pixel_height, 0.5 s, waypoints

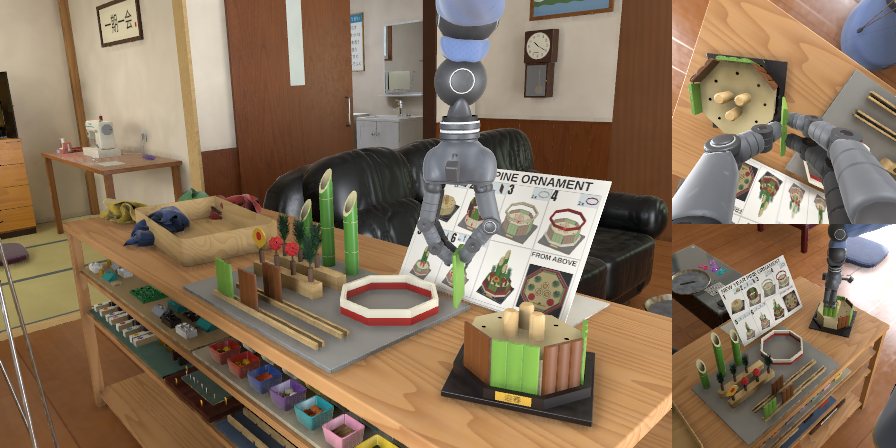R 185 274 852, 0 100 0, -92 0 39, 2, tips 0 -12 176, 15 12 178, -15 12 178. Camera 476, -1 25 97, 100 4 0

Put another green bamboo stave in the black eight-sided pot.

R466251202499504500498t500515493i500488495m500488495
